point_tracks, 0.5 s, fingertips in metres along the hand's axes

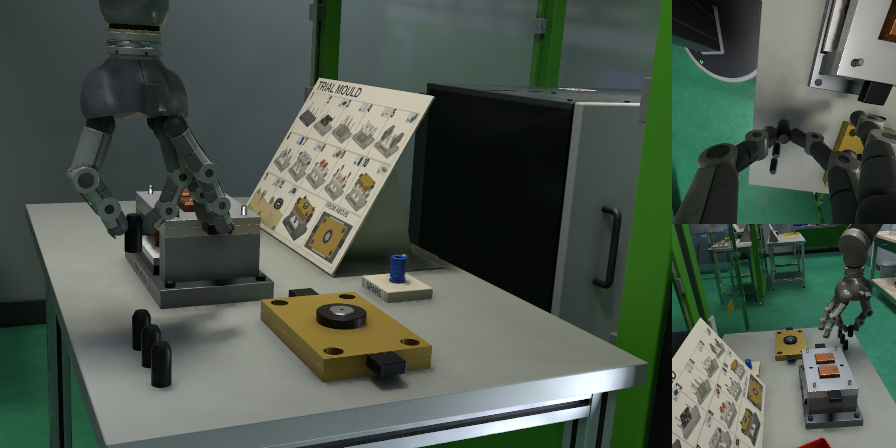R -226 -9 916, -6 97 22, 86 -6 50, 13, tips 0 -20 175, 30 95 176, 0 17 178, -30 96 176. Camera 340, 5 -97 -22
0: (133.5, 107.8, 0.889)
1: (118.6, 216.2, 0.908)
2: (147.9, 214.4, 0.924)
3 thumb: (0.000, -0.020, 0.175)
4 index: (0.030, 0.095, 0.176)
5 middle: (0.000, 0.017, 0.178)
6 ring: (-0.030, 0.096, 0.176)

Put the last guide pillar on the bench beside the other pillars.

0: (132.1, 189.6, 0.904)
1: (123.8, 293.9, 0.926)
2: (141.8, 292.4, 0.934)
3 thumb: (0.000, -0.002, 0.167)
5 middle: (0.000, -0.011, 0.164)
6 ring: (-0.030, 0.095, 0.176)
